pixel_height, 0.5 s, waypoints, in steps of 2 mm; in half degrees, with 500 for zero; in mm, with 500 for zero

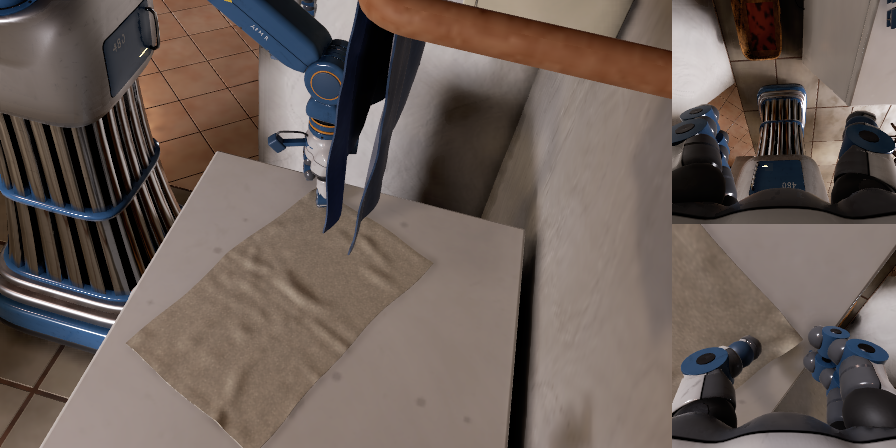R 53 754 776, 0 100 0, -11 0 99, 42, tips 0 -33 116, 15 31 117, -15 31 117. L -16 613 1010, 0 100 0, -25 0 -97, 115, tips 0 72 116, 15 -71 117, -15 -71 117. Camera 1636, 8 74 67, 99 -10 0

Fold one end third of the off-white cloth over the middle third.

R321178446500500500502t500499500i500501500m500500500 L289025512
